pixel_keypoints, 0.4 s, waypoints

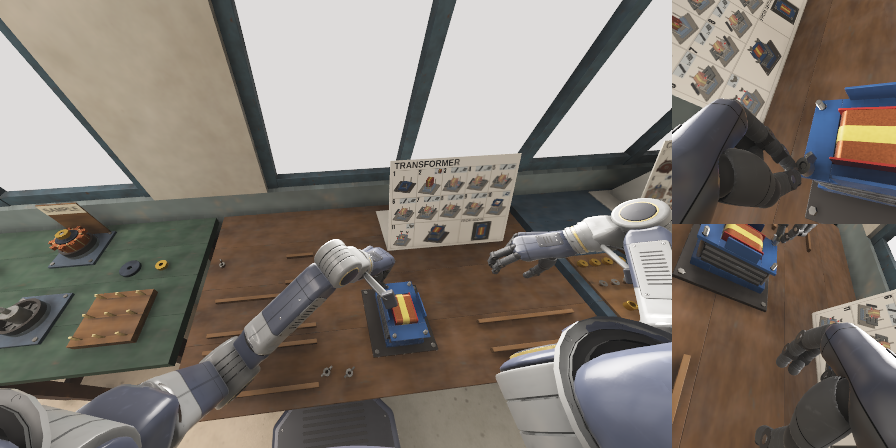R 453 121 578, 0 65 76, -97 -19 17, 60, tips 15 9 124, 24 84 125, 6 85 125, -10 41 66, -22 39 59. L 116 151 602, 9 65 75, -74 55 -39, 0, tips 16 -40 125, 16 -54 125, 6 -45 63, -10 -43 56, -22 -42 51. Base. Camera 1454, 0 -65 -76

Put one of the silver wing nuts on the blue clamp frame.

R706527501688573502658563499t500500500i500500500m500500500r500500499l500500499 L546541510538583506547577503t500490497i502510496m500500500r500500500l500500500 B500500500
